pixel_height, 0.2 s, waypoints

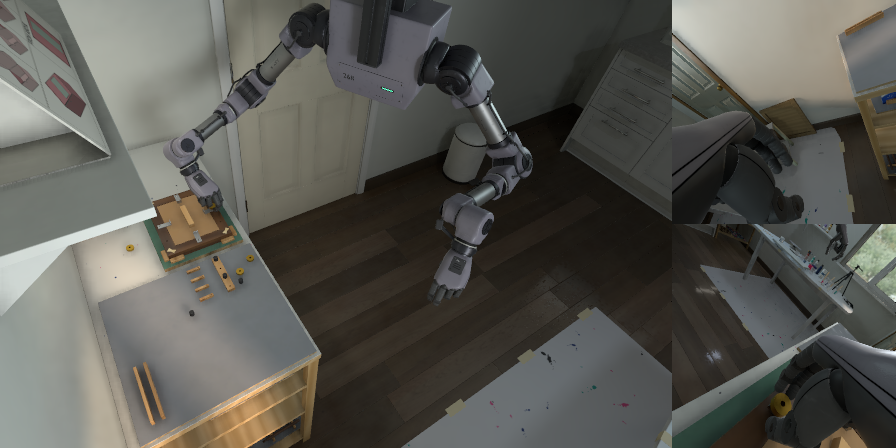R -356 1079 1059, 2 100 -2, 82 -3 -57, 28, tips 15 25 124, 22 68 125, 5 68 125, -11 40 66, -27 38 59. L 348 940 635, -1 100 0, 47 1 88, 34, tips 15 -23 124, 23 -71 125, 5 -71 125, -11 -40 66, -27 -38 60. Base. Camera 1142, 6 73 68, 100 -8 0

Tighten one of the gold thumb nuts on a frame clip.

R211203062501450499492t500504500i500495500m500496500r500500500l500500500 L436291202500500500501t500500500i500500500m500500499r500500500l500500499 B500500500
